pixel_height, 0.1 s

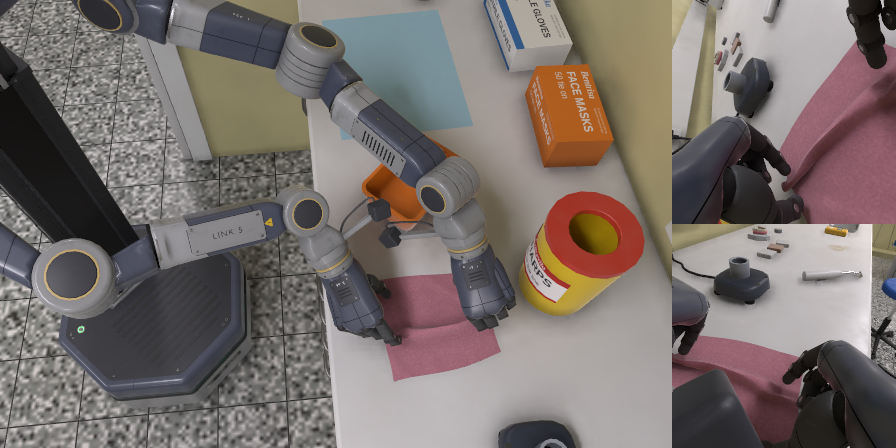R 81 873 318, 50 86 7, 16 -1 -99, 42, tips 15 8 124, 15 86 125, 7 43 74, -10 40 66, -21 39 59. L 224 873 327, 34 94 5, -16 1 99, 12, tips 15 -28 124, 15 -66 126, 7 -43 74, -10 -40 66, -21 -39 59. Camera 900, -1 87 49, 100 1 0

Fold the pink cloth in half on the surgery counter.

R389313027500500500499t500500500i500500500m500500500r500500500l500500500 L479309026500500500501t499500500i500500500m500500500r500500499l501500500
